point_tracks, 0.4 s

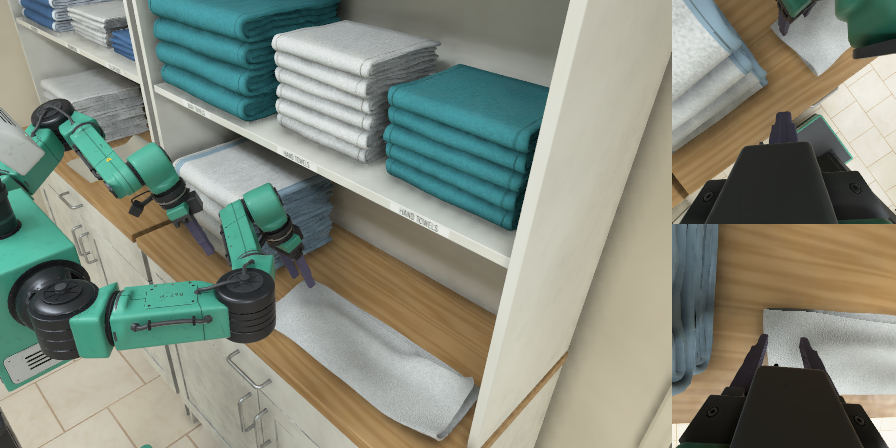R -78 121 1189, 29 72 64, 69 30 -65, 46. L -277 53 1137, 34 74 58, 21 54 -82, 0. Camera 810, 0 -84 -55
0: (282.3, 239.7, 1.113)
1: (291.7, 271.1, 1.211)
2: (310.6, 281.8, 1.167)
10: (179.1, 205.5, 1.068)
11: (207.6, 250.1, 1.129)
12: (207.5, 244.8, 1.145)

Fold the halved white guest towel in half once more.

0: (277.9, 237.9, 1.119)
1: (287.6, 269.7, 1.217)
2: (306.2, 280.1, 1.173)
10: (176.8, 204.3, 1.070)
11: (204.8, 249.1, 1.131)
12: (204.8, 243.9, 1.147)
